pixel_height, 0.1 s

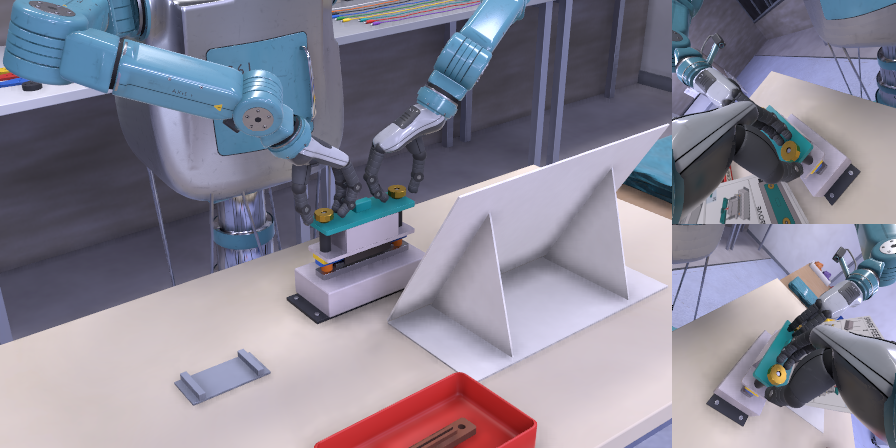R -36 552 1163, 0 100 -1, 84 0 54, 39, tips 15 19 124, 24 74 125, 7 73 125. L 79 553 1244, 1 100 1, 92 -1 38, 39, tips 15 -19 124, 24 -73 125, 6 -74 125. Base. Camera 713, -1 44 90, 100 3 0

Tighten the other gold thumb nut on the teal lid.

R323210161500462500501t500500500i500500500m500499500 L396187160500462500501t500500500i500500500m500499500
